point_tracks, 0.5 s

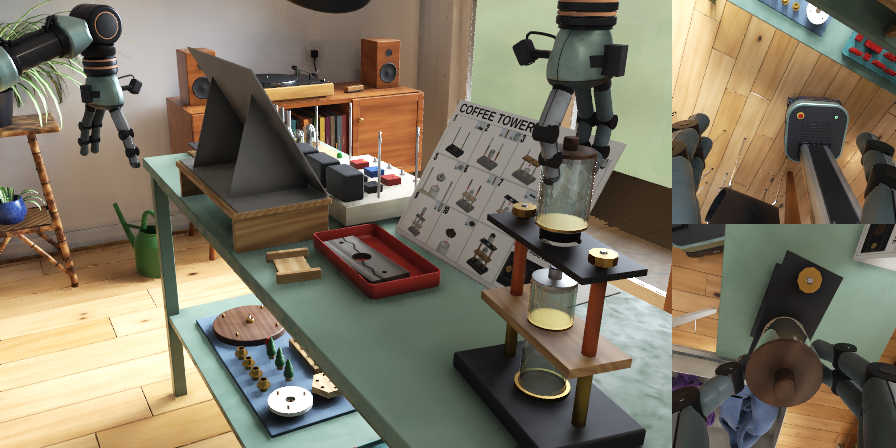R 259 -67 762, 0 94 35, 73 -24 63, 49, tips 0 -34 145, 12 32 147, -12 32 146. L -424 -133 1290, 0 93 35, 77 23 -60, 126, tips 0 75 145, 12 -74 147, -12 -74 147. Base. Camera 525, 0 -93 -36
0: (581.0, 53.0, 0.720)
1: (551.1, 169.2, 0.740)
2: (583.4, 157.8, 0.784)
3: (0.000, -0.034, 0.145)
4: (0.012, 0.032, 0.147)
5: (-0.012, 0.032, 0.146)
10: (102.2, 88.4, 1.247)
11: (132.9, 158.9, 1.246)
12: (88.4, 146.2, 1.333)
13: (0.000, 0.075, 0.145)
14: (0.012, -0.074, 0.147)
15: (-0.012, -0.074, 0.147)
base: (0.000, 0.000, 0.000)

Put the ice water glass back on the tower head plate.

0: (579.8, 59.6, 0.724)
1: (553.7, 173.6, 0.749)
2: (578.9, 164.5, 0.783)
3: (0.000, -0.014, 0.140)
4: (0.012, 0.016, 0.143)
5: (-0.012, 0.016, 0.143)
10: (102.0, 88.3, 1.247)
11: (132.8, 158.8, 1.246)
12: (88.3, 146.2, 1.333)
